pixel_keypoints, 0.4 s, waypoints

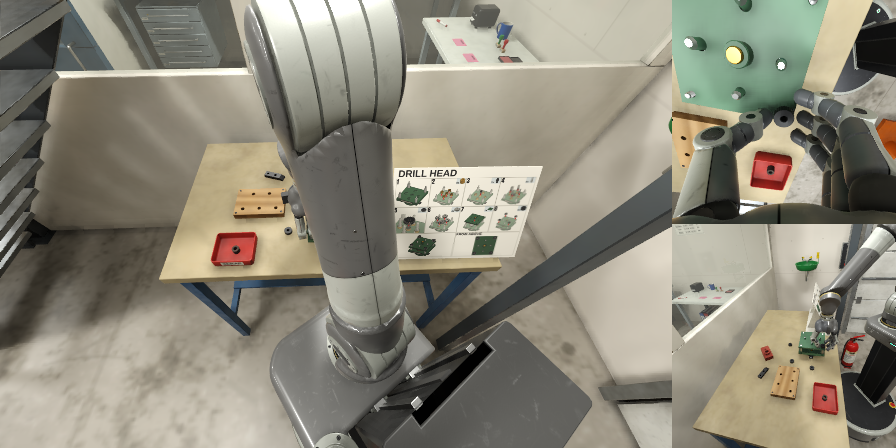R -77 0 818, 0 57 82, 21 80 -56, 31, tips 0 -27 176, 30 21 177, 0 27 178, -30 21 176. Base. Head -36 55. Camera 794, 0 -57 -82

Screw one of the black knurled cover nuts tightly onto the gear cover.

R470460500467492495482506506t500499500i500500500m500500500r500500500 B500500500
